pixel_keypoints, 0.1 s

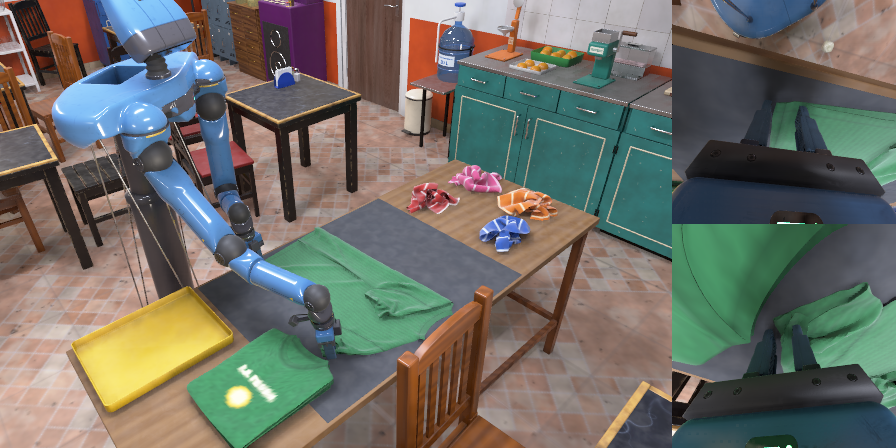R -15 380 1520, 17 79 58, -4 -59 81, 25. L -298 154 1878, 19 86 47, 72 -45 54, 35. Base. Camera 1981, -3 -83 -56

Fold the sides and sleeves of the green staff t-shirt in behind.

R487651502494701501494679505 L411521501424557499414566502 B500500500
